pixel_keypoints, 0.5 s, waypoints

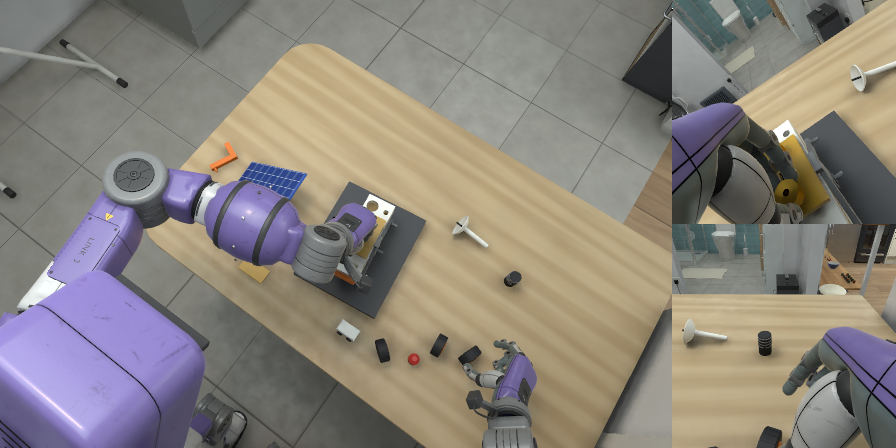R 272 242 948, -30 -10 95, 82 -53 20, 38, tips 15 11 125, 15 83 126, 6 43 74, -10 40 66. L 40 35 987, 0 35 94, -51 81 -30, 17, tips 14 -31 124, 24 -63 125, 6 -62 124, -10 -43 56. Base. Camera 1058, 0 -34 -94

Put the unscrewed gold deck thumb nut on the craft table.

R688733500634712500659681501t500500500i500500500m500500500r500500500 L524491495518532498523517494t503488496i499506498m501504499r500501501 B500500500
